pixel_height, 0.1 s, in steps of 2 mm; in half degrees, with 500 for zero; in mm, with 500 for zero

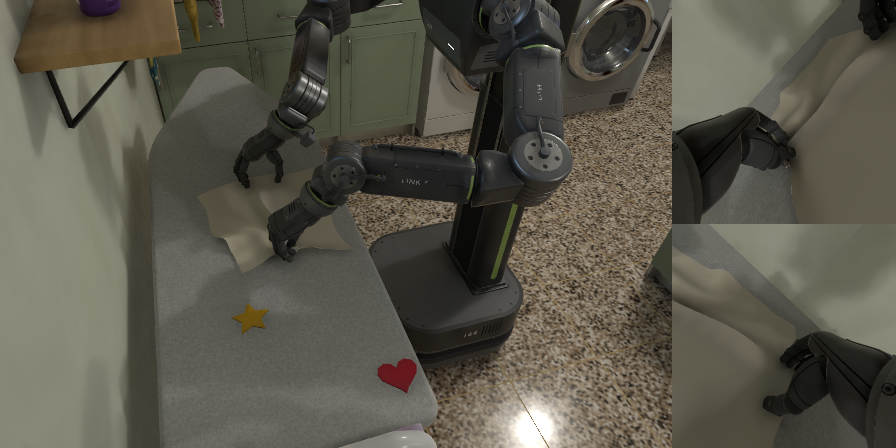R -155 672 843, -1 100 0, -98 -1 -19, 50, tips 12 8 104, 17 70 105, 4 70 105, -11 71 102, -23 73 92. L -88 672 652, -1 100 0, 98 1 19, 0, tips 17 -40 103, 18 -51 105, 4 -34 103, -11 -40 103, -23 -41 92. Camera 1563, 0 69 73, 100 1 0

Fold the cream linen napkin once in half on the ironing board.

R261181444500500500498t501502500i500498500m500499500r500499500l500498500 L288248445500500500500t504464473i498522490m501507495r500500500l500499500
